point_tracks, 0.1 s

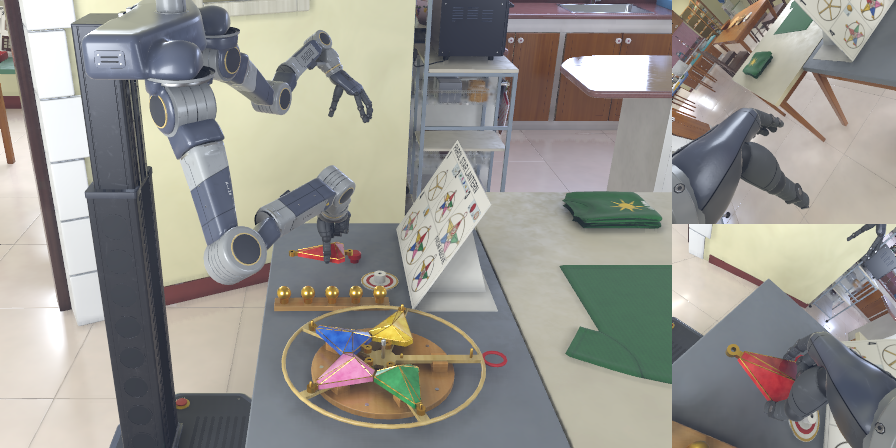R -22 60 1711, 0 91 42, -4 -42 91, 44, tips 15 7 125, 15 87 126, 6 45 63, -10 42 56, -22 42 51. L 38 -334 2242, -1 91 42, -91 -19 38, 96, tips 15 12 123, 21 -106 124, 4 -106 125, -13 -107 122, -28 -104 102. Base. Camera 1650, 1 -91 -43
0: (325.4, 201.6, 1.660)
1: (326.0, 254.6, 1.682)
2: (325.3, 242.3, 1.740)
3: (0.015, 0.007, 0.125)
4: (0.015, 0.087, 0.126)
5: (0.006, 0.045, 0.063)
6: (-0.010, 0.042, 0.056)
7: (-0.022, 0.042, 0.051)
10: (348.1, 76.7, 2.191)
11: (330.4, 112.7, 2.264)
12: (364.6, 117.6, 2.220)
13: (0.015, 0.012, 0.123)
14: (0.021, -0.106, 0.124)
15: (0.004, -0.106, 0.125)
16: (-0.013, -0.107, 0.122)
17: (-0.028, -0.104, 0.102)
base: (0.000, 0.000, 0.000)

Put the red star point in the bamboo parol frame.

0: (325.5, 201.1, 1.660)
1: (325.7, 252.6, 1.689)
2: (325.2, 243.1, 1.733)
3: (0.015, 0.015, 0.125)
4: (0.015, 0.079, 0.126)
5: (0.006, 0.044, 0.063)
7: (-0.021, 0.041, 0.051)
10: (348.1, 76.7, 2.192)
11: (330.4, 112.7, 2.264)
12: (364.6, 117.7, 2.220)
